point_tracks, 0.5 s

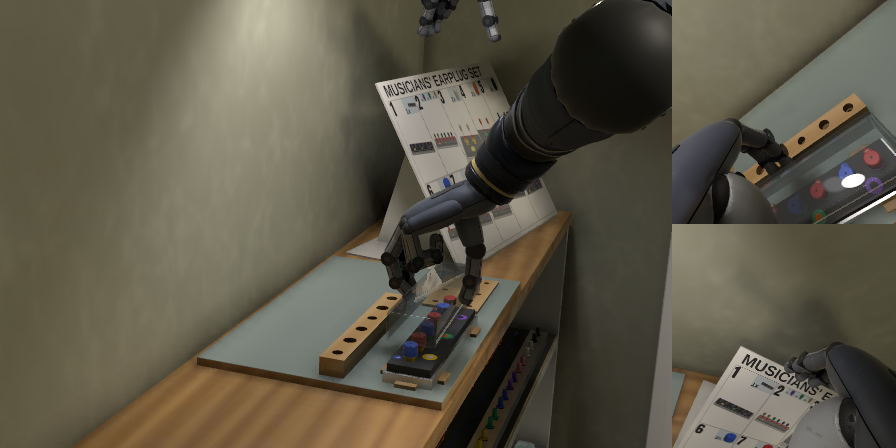R 172 -271 1384, -3 96 26, -74 -20 65, 96, tips 15 -12 123, 21 106 124, 4 106 125, -13 107 122, -28 104 102. L 111 72 1108, -3 96 26, 93 12 -34, 49, tips 15 -12 125, 24 -76 126, 6 -76 125, -10 -42 56, -22 -41 51. Camera 446, 3 -96 -27
0: (462.9, -59.7, 1.352)
1: (492.5, 32.5, 1.346)
2: (424.8, 26.7, 1.422)
3: (0.015, -0.012, 0.123)
4: (0.021, 0.106, 0.124)
5: (0.004, 0.106, 0.125)
6: (-0.013, 0.107, 0.122)
7: (-0.028, 0.104, 0.102)
10: (440.0, 182.9, 1.077)
11: (464.3, 291.7, 1.097)
12: (404.8, 283.1, 1.120)
13: (0.015, -0.012, 0.125)
14: (0.024, -0.076, 0.126)
15: (0.006, -0.076, 0.125)
16: (-0.010, -0.042, 0.056)
17: (-0.022, -0.041, 0.051)

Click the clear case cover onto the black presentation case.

0: (462.8, -59.8, 1.352)
1: (492.4, 32.5, 1.346)
2: (424.7, 26.6, 1.421)
10: (440.3, 198.8, 1.080)
11: (458.4, 306.0, 1.102)
12: (411.5, 299.2, 1.121)
13: (0.016, -0.030, 0.122)
14: (0.023, -0.067, 0.124)
15: (0.006, -0.067, 0.123)
17: (-0.021, -0.040, 0.052)
